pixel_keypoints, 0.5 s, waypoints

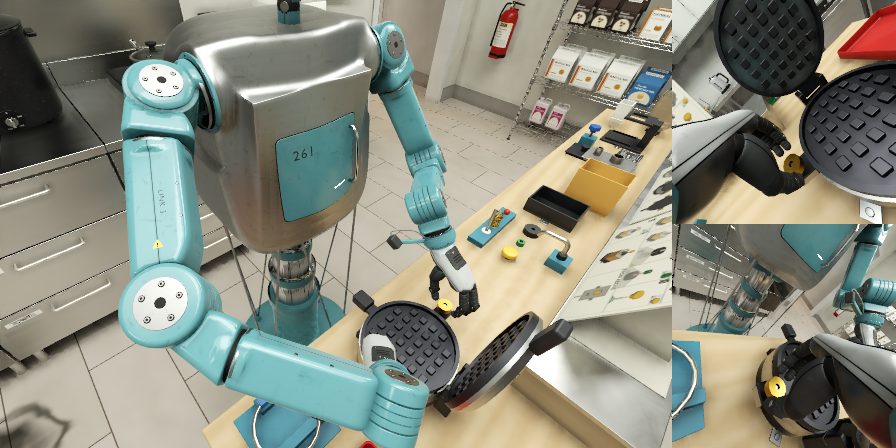R 59 268 597, -3 70 71, 14 -70 70, 38, tips 15 20 124, 21 73 125, 4 72 125. L 235 168 716, 2 77 64, -64 -48 60, 38, tips 16 -20 124, 21 -72 125, 4 -72 125. Base. Camera 1495, 4 -74 -67

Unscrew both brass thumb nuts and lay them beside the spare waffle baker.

R536677505517736519548715480t500498500i500502500m500503500 L623556504609599510606632492t500501500i500498500m500498500
